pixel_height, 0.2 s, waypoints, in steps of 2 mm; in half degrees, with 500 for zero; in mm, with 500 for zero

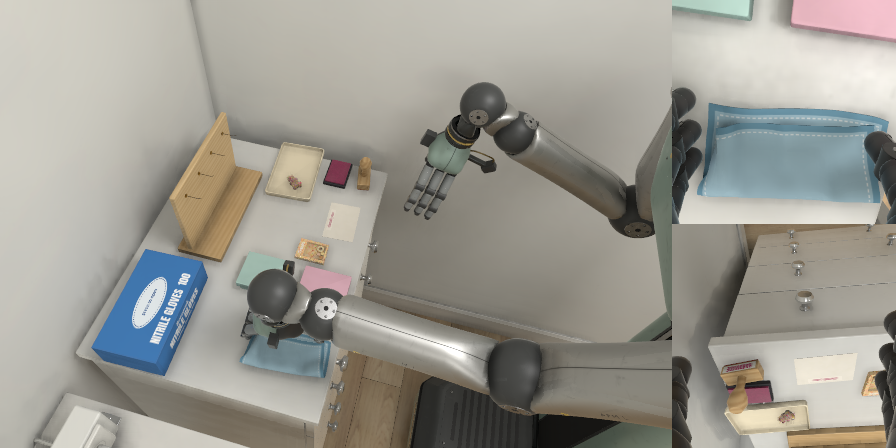R 218 788 683, -24 97 7, -26 0 -97, 126, tips 0 -75 145, 23 74 147, 0 74 147, -23 74 147. L -64 873 381, 1 98 20, 98 3 -20, 114, tips 0 66 145, 23 -66 147, 0 -65 147, -23 -67 147. Camera 1714, 3 81 59, 100 -4 0

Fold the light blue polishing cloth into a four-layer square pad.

R424181463500500500500 L282328423496485501495t500496500i500504500m500504500r500504500
